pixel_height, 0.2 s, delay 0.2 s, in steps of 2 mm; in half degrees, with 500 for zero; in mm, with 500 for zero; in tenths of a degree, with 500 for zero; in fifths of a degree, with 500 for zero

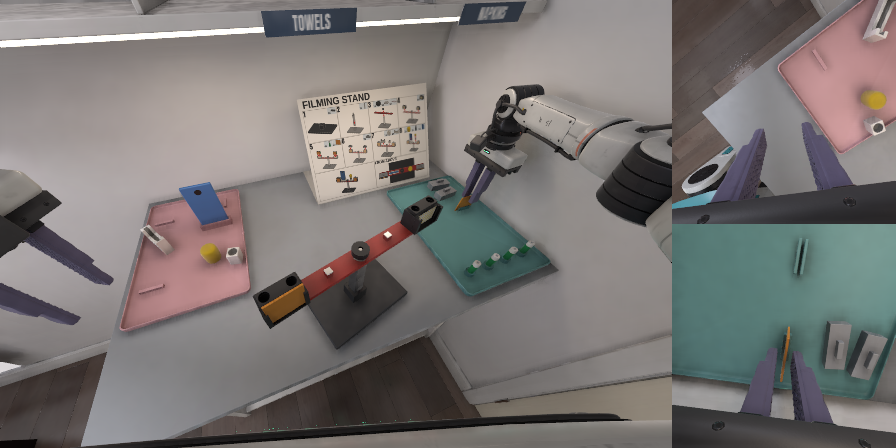R 397 434 504, 6 100 2, -35 0 94, 18. L -352 297 133, 0 100 0, 14 0 99, 45. Base. Head -3 48. Camera 1354, 0 74 67, 100 0 0

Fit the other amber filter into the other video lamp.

R470195460500500500488 B500500500
